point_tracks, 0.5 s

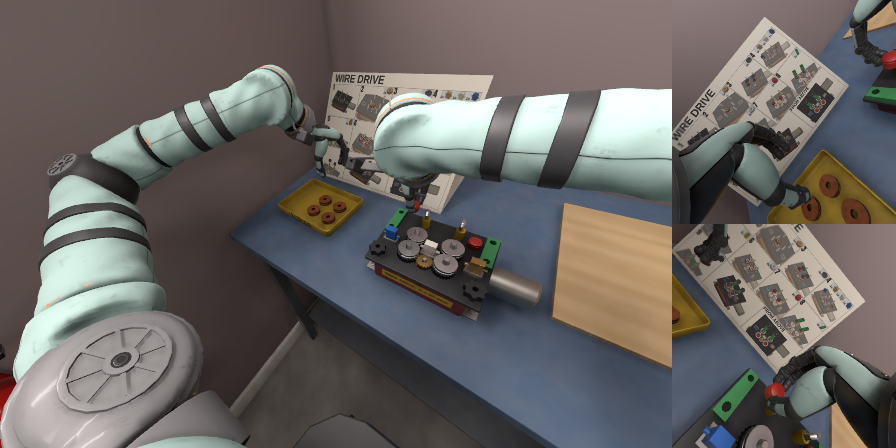R 151 -40 432, 14 70 70, 57 -64 52, 14, tips 13 26 104, 20 53 105, 6 53 105. L -7 -133 521, 13 70 70, -72 56 -42, 48, tips 13 -9 105, 20 -70 105, 5 -70 106. Base. Camera 414, -13 -70 -70
0: (421.3, 143.4, 0.348)
1: (409.8, 207.7, 0.423)
2: (416.6, 197.2, 0.441)
3: (0.013, 0.026, 0.104)
4: (0.020, 0.053, 0.105)
5: (0.006, 0.053, 0.105)
10: (323.4, 111.7, 0.437)
11: (321.1, 172.5, 0.507)
12: (342.3, 159.3, 0.536)
13: (0.013, -0.009, 0.105)
14: (0.020, -0.070, 0.105)
15: (0.005, -0.070, 0.106)
base: (0.000, 0.000, 0.000)

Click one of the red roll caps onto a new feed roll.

0: (422.5, 143.0, 0.316)
1: (414.6, 210.6, 0.393)
2: (411.5, 203.1, 0.407)
3: (0.015, 0.043, 0.098)
4: (0.018, 0.044, 0.102)
5: (0.005, 0.045, 0.102)
10: (323.8, 111.7, 0.436)
11: (321.2, 172.6, 0.507)
12: (342.7, 159.3, 0.535)
15: (0.005, -0.070, 0.105)
